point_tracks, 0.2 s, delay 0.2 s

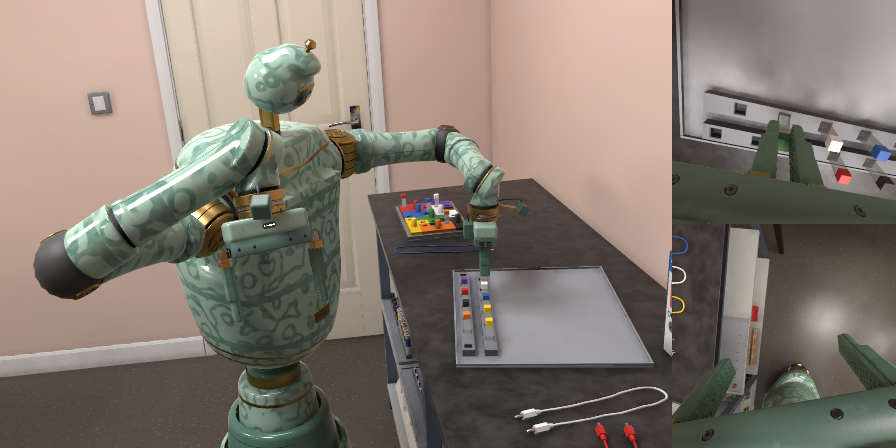R -76 107 937, 19 98 4, -92 20 -33, 110. L 333 101 1541, 8 94 32, -14 33 -93, 12. Base. Camera 702, -9 -94 -33
0: (262.1, 214.9, 0.932)
1: (323.8, 290.3, 0.959)
2: (233.1, 312.5, 0.916)
10: (483.1, 217.3, 1.502)
11: (484.1, 270.8, 1.526)
12: (483.2, 265.1, 1.556)
base: (0.000, 0.000, 0.000)

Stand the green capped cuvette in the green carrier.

0: (261.9, 214.8, 0.933)
1: (323.6, 290.2, 0.959)
2: (232.9, 312.4, 0.916)
10: (484.0, 185.9, 1.535)
11: (485.2, 237.8, 1.564)
12: (484.2, 234.7, 1.583)
